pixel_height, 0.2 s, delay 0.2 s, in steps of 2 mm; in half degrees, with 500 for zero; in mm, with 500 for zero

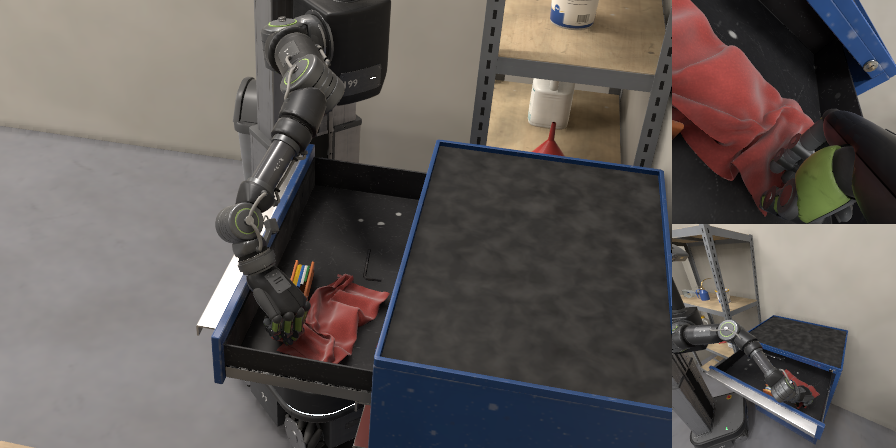R -60 1118 1232, -7 99 -8, 79 1 -61, 15, tips 16 29 114, 25 60 112, 6 60 114, -12 41 95, -23 36 70. Camera 1976, 1 58 81, 100 -2 0

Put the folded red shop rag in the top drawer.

R286334426500500500499t500499500i500500500m500500500r500499500l500500499
